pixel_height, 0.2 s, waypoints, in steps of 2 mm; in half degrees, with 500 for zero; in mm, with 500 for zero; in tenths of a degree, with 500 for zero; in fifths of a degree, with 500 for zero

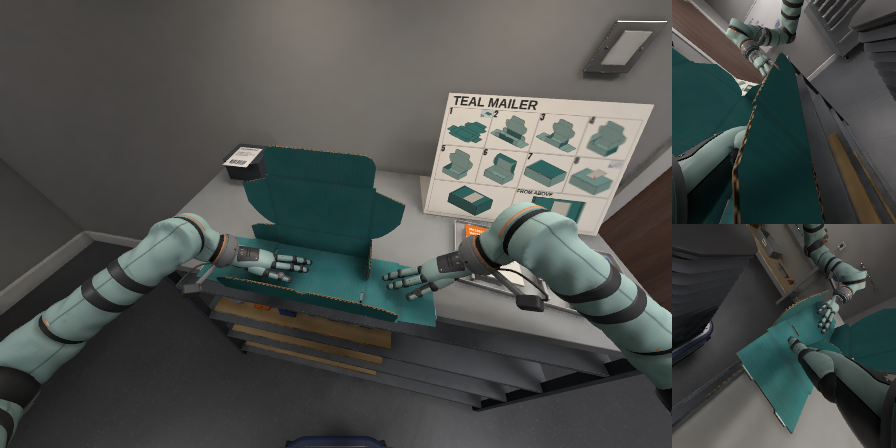R 191 414 225, 14 98 12, -98 12 14, 25, tips 47 87 62, 23 121 81, 3 129 85. L -143 452 269, 15 99 5, -97 16 -18, 24, tips 46 -88 62, 22 -120 82, 4 -129 85. Base. Head 0 31. Camera 1269, 0 71 70, 100 0 0

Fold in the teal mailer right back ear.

R442295426499493501501t500500500i500499500m500500500 L272280404498500506485t500500500i500503504m501522517 B500500500 E499500
